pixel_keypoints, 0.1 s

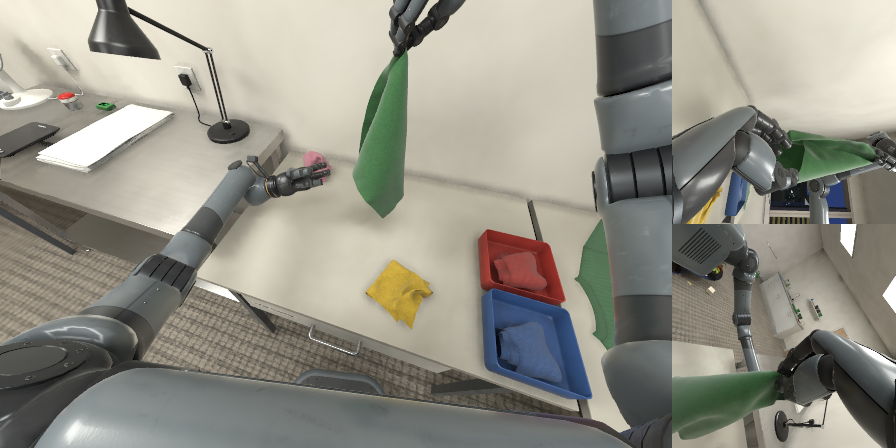R 105 -281 354, -40 35 85, -86 19 -48, 0, tips 19 45 121, 24 55 124, 6 45 123, -14 43 56. L -52 -141 595, 61 1 -79, -76 27 -59, 30, tips 17 -24 124, 26 -70 125, 6 -70 125, -13 -40 67. Base. Head 6 52. Camera 1418, 0 -62 -79

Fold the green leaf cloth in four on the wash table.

R635104499570232499561228499t503528484i499483493m500485490r500500500 L464432506474419498491419494t500501500i500500500m500500499r500500500 B500500500 E499500
